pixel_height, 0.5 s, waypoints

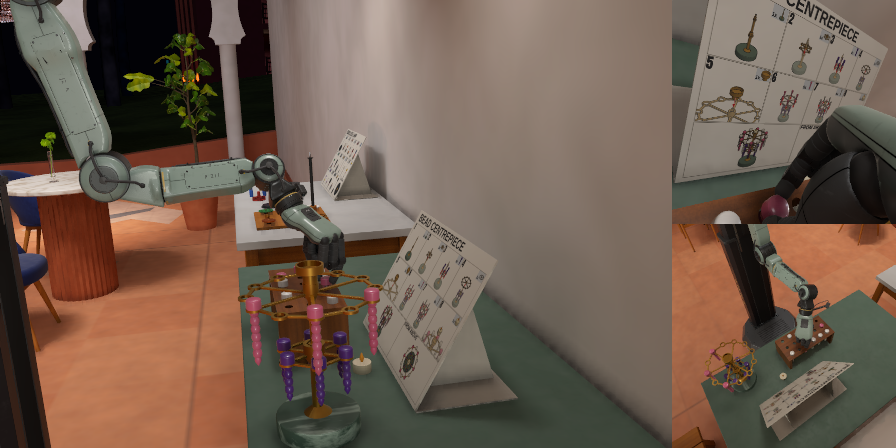R -45 446 1367, 2 100 -2, 82 -2 -57, 8, tips 19 37 148, 21 75 149, 8 53 78, -13 51 69. Camera 594, -1 23 97, 100 5 0

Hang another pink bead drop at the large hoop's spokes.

R322221275500500500492t500504499i501496499m500500501r500500500
